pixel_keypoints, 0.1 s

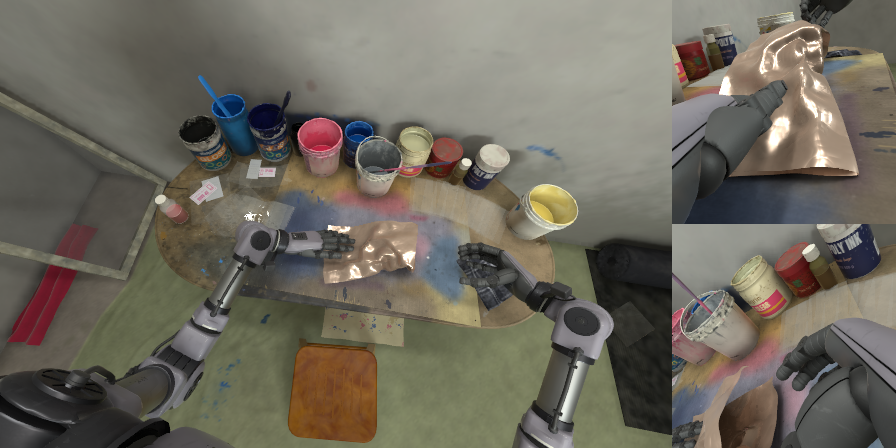R 303 96 633, -92 2 40, 27 -72 64, 70, tips 15 4 124, 24 89 125, 5 89 125, -15 90 122, -37 90 109. L -35 118 776, 39 68 62, -87 48 3, 28, tips 56 -104 74, 30 -141 100, 5 -154 102, -20 -145 98, -44 -122 85. Base. Camera 1248, 0 -42 -91

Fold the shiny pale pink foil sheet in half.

R690578494627596519630538491t500500500i500500500m500500500r500500500l500500500 L467520502478568501495554501t500500500i500497496m500500500r500500501l501502502 B500500500
